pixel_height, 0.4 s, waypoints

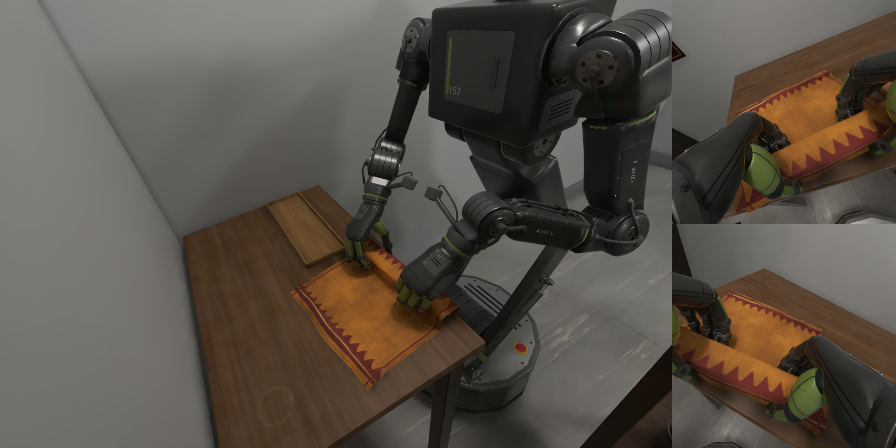R 18 524 539, 17 95 -26, -84 1 -55, 45, tips 14 4 124, 21 64 126, 4 64 126, -13 64 122, -28 90 109. L 84 523 439, -17 95 26, 84 0 55, 45, tips 15 -3 124, 21 -63 126, 4 -62 126, -12 -62 122, -28 -61 109. Base. Camera 549, -8 60 80, 99 14 0

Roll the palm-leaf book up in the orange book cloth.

R373259026500500500485t501502500i500492499m500498499r500491499l500500500 L410289026500500499485t500491500i500501499m500503499r500504499l501500500
